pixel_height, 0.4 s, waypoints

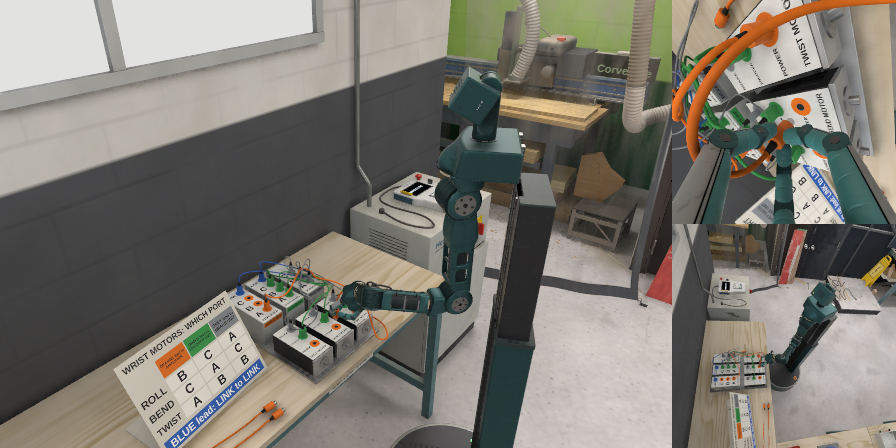R -15 1101 1388, -49 80 34, -17 29 -94, 13, tips 0 -18 153, 7 4 148, -15 9 152. Base. Camera 1252, -1 48 88, 100 2 0

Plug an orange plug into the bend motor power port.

R338314139501502494488t500507496i500500500m509493495 B500500500
